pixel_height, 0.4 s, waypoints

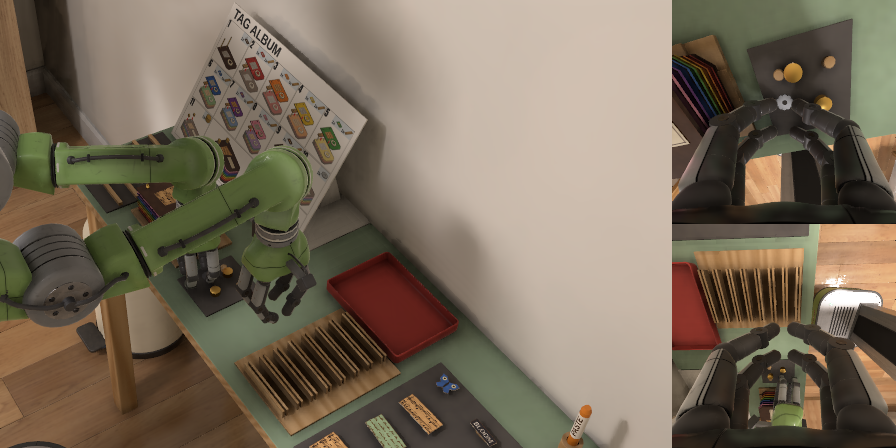R -10 1078 934, 0 100 0, -81 0 -59, 7, tips 19 -12 146, 18 12 147, -18 12 147, -18 -12 147. L -147 1225 1123, 0 100 0, 36 0 -93, 15, tips 19 15 147, 18 -15 147, -18 -15 146, -18 15 146. Base. Camera 1239, 5 70 72, 100 -8 0

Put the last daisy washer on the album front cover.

R272303161i500499500m500500500r500500500 L196273010500500500501t500500500i500501500m500500500r500500500 B500500500
